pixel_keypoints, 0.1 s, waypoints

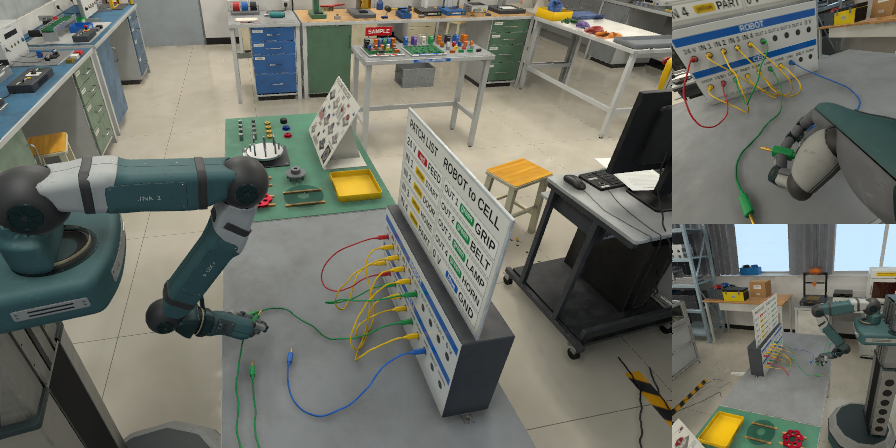R -200 243 1091, 31 10 94, 88 34 -33, 2, tips 18 34 107, 18 57 108, 6 45 63. Base. Camera 889, 1 -81 -58

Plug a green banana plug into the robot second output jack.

R395650498418639497423643500t501510495i502491495m500500500 B500500500
